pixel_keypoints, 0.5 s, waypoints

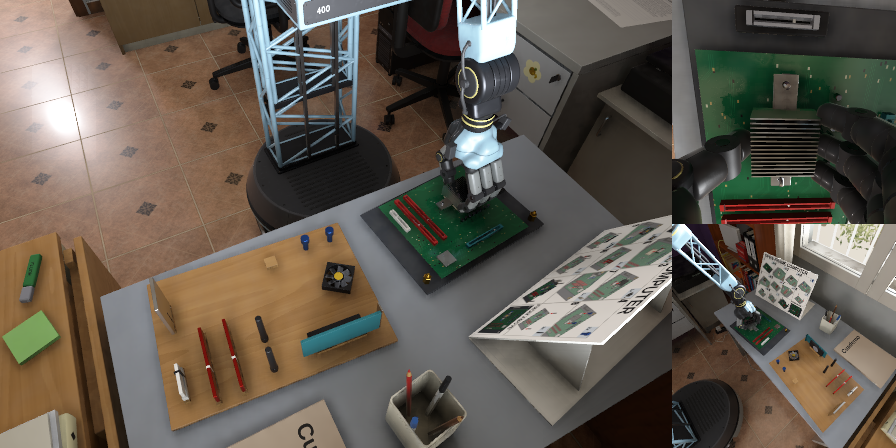R 278 -78 1009, 5 65 75, 53 62 -57, 53, tips 0 -39 175, 30 37 178, 0 37 178, -30 37 178. Camera 1552, -1 -61 -79

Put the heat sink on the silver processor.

R634380495612428498637459493t500495500i500505500m500504500r500505500
